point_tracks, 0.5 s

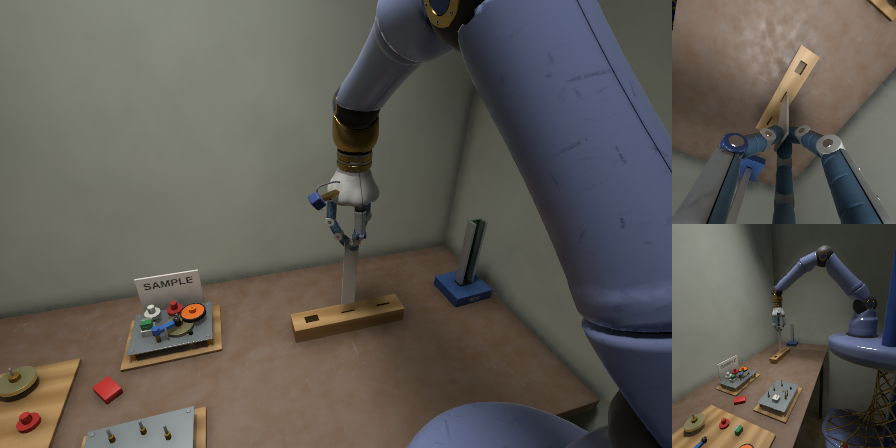R 29 31 699, -1 87 50, -29 -48 83, 0, tips 0 -10 147, 6 4 146, -6 4 146. Base. Camera 586, 2 -87 -50
0: (352.5, 181.1, 0.639)
1: (352.0, 242.4, 0.691)
2: (348.5, 236.9, 0.708)
3: (0.000, -0.010, 0.147)
4: (0.006, 0.004, 0.146)
5: (-0.006, 0.004, 0.146)
base: (0.000, 0.000, 0.000)

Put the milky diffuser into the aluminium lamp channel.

0: (352.5, 178.1, 0.637)
1: (352.0, 239.9, 0.688)
2: (348.6, 234.4, 0.705)
3: (0.000, 0.002, 0.140)
4: (-0.004, -0.005, 0.139)
5: (0.005, -0.006, 0.138)
